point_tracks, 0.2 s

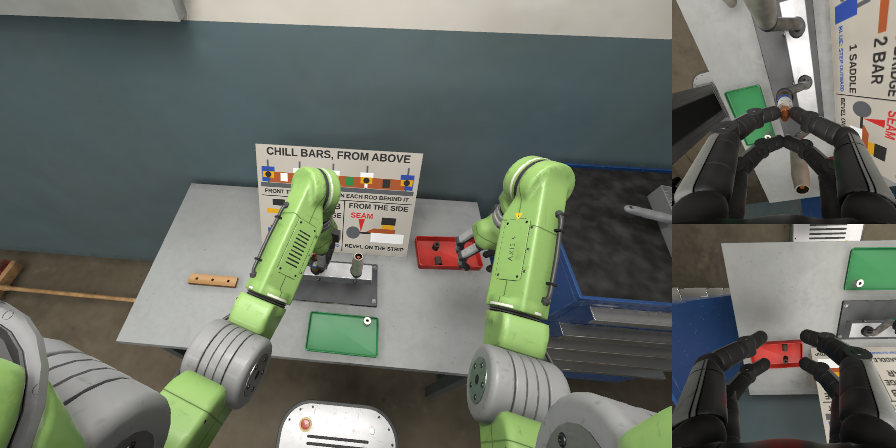R 319 81 696, 0 57 82, -100 -7 4, 35, tips 18 -26 146, 18 26 146, -18 26 146, -18 -25 146. L -38 82 767, 0 57 82, 33 -77 54, 8, tips 19 13 146, 18 -11 145, -18 -5 143, -18 6 143. Base. Head 5 55. Camera 1659, 0 -57 -82
0: (500.0, 229.2, 0.598)
1: (489.1, 259.7, 0.695)
2: (464.0, 257.9, 0.697)
3: (0.018, -0.026, 0.146)
4: (0.018, 0.026, 0.146)
5: (-0.018, 0.026, 0.146)
6: (-0.018, -0.025, 0.146)
10: (317.4, 229.2, 0.669)
11: (321.6, 251.6, 0.775)
12: (317.6, 261.0, 0.760)
13: (0.019, 0.013, 0.146)
14: (0.018, -0.011, 0.145)
15: (-0.018, -0.005, 0.143)
16: (-0.018, 0.006, 0.143)
base: (0.000, 0.000, 0.000)
head: (0.086, 0.959)

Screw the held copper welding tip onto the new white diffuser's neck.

0: (500.0, 229.2, 0.598)
1: (489.2, 259.6, 0.695)
2: (464.1, 257.9, 0.698)
10: (316.7, 230.5, 0.668)
11: (321.0, 254.3, 0.771)
12: (316.9, 260.5, 0.761)
13: (0.018, 0.000, 0.140)
14: (0.019, 0.009, 0.135)
15: (-0.018, 0.006, 0.137)
16: (-0.018, -0.006, 0.137)
head: (0.087, 0.959)
